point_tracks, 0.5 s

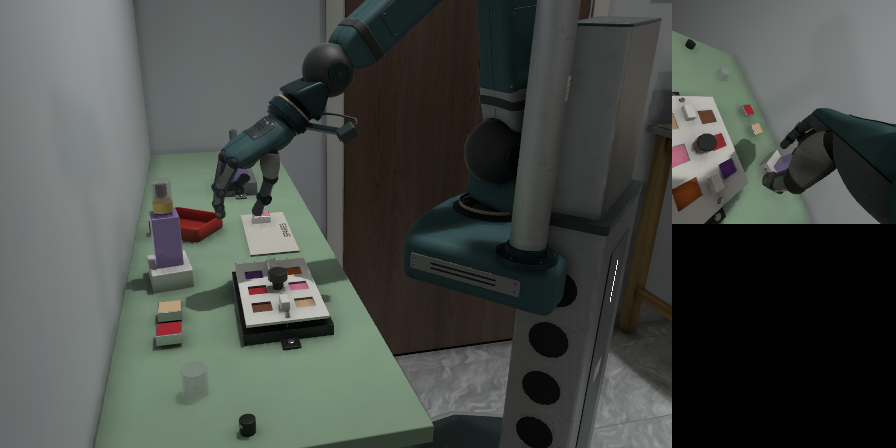R -139 -22 859, -23 88 42, -79 8 -61, 28, tips 15 17 125, 15 76 125, 6 44 74. Camera 1218, 0 -93 -36
0: (253.2, 129.3, 0.809)
1: (253.2, 206.6, 0.874)
2: (223.8, 208.8, 0.844)
3: (0.015, 0.017, 0.125)
4: (0.015, 0.076, 0.125)
5: (0.006, 0.044, 0.074)

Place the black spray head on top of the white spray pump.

0: (270.1, 167.5, 0.714)
1: (253.9, 245.9, 0.783)
2: (229.8, 254.7, 0.742)
